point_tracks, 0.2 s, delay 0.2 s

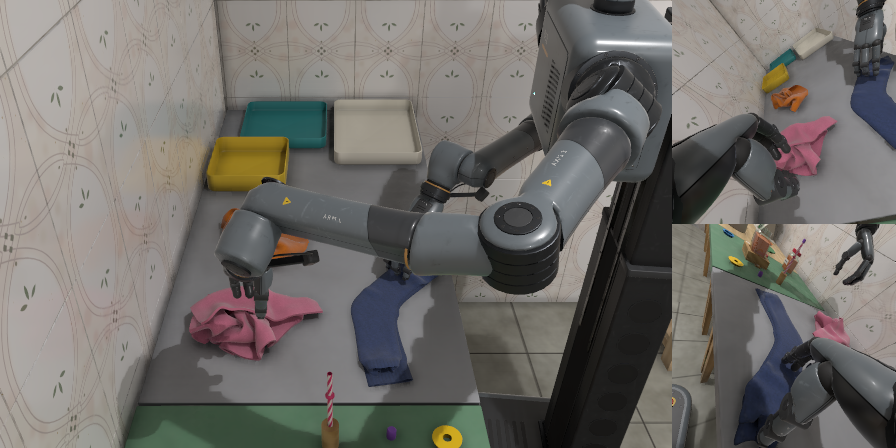R 175 76 1409, 0 82 58, -70 41 -58, 92, tips 17 -8 123, 29 101 125, 6 101 125, -17 101 121. L -128 125 1089, 0 81 58, 24 57 -79, 36, tips 17 -21 123, 26 -73 125, 6 -73 125, -15 -73 121. Base. Camera 1734, 0 -82 -58
0: (421.4, 212.5, 1.340)
1: (433.5, 247.4, 1.442)
2: (400.3, 270.8, 1.377)
3: (0.017, -0.008, 0.123)
4: (0.029, 0.101, 0.125)
5: (0.006, 0.101, 0.125)
6: (-0.017, 0.101, 0.121)
10: (251.6, 240.8, 1.019)
11: (259.8, 310.1, 1.067)
12: (254.8, 287.9, 1.111)
13: (0.017, -0.021, 0.123)
14: (0.026, -0.073, 0.125)
15: (0.006, -0.073, 0.125)
16: (-0.015, -0.073, 0.121)
base: (0.000, 0.000, 0.000)

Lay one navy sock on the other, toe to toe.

0: (420.8, 214.5, 1.342)
1: (430.6, 251.0, 1.439)
2: (402.4, 270.9, 1.384)
3: (0.017, 0.003, 0.124)
4: (0.027, 0.092, 0.125)
5: (0.006, 0.091, 0.125)
6: (-0.016, 0.091, 0.121)
10: (252.0, 240.9, 1.019)
11: (260.0, 310.2, 1.067)
12: (255.0, 288.1, 1.111)
14: (0.026, -0.072, 0.125)
